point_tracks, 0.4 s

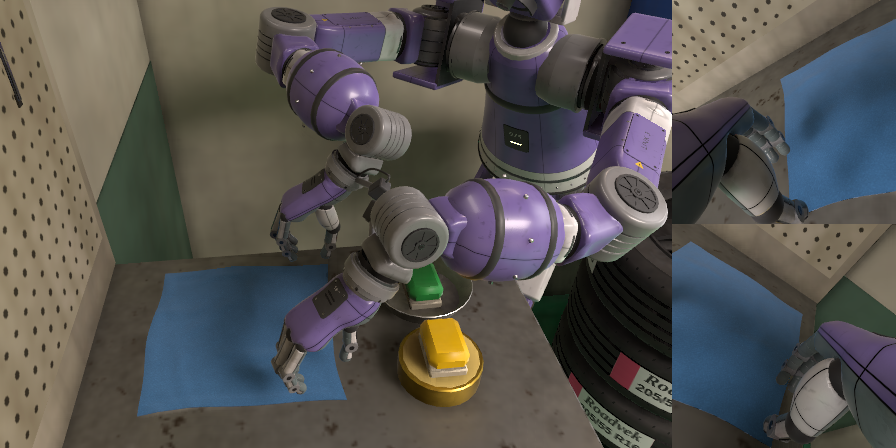R -42 42 876, 2 79 62, -100 2 2, 35, tips 15 22 125, 21 72 125, 4 72 125, -12 73 122. L -20 172 711, 3 78 63, 93 -24 26, 52, tips 15 -13 124, 21 -80 126, 4 -80 126, -12 -82 121. Camera 1484, 0 -79 -62
0: (303.3, 185.8, 0.802)
1: (325.5, 249.7, 0.876)
2: (290.2, 250.4, 0.877)
3: (0.015, 0.022, 0.125)
4: (0.021, 0.072, 0.125)
5: (0.004, 0.072, 0.125)
6: (-0.012, 0.073, 0.122)
10: (314.3, 292.8, 0.635)
11: (345.6, 351.2, 0.720)
12: (292.0, 368.8, 0.701)
13: (0.015, -0.013, 0.124)
14: (0.021, -0.080, 0.126)
15: (0.004, -0.080, 0.126)
16: (-0.012, -0.082, 0.121)

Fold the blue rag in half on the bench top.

0: (303.2, 198.9, 0.816)
1: (326.0, 260.5, 0.889)
2: (291.0, 261.4, 0.891)
4: (0.021, 0.072, 0.126)
10: (315.2, 308.6, 0.647)
11: (340.5, 366.6, 0.729)
12: (299.0, 380.8, 0.714)
13: (0.015, -0.021, 0.124)
14: (0.021, -0.072, 0.126)
15: (0.004, -0.072, 0.126)
16: (-0.012, -0.072, 0.122)
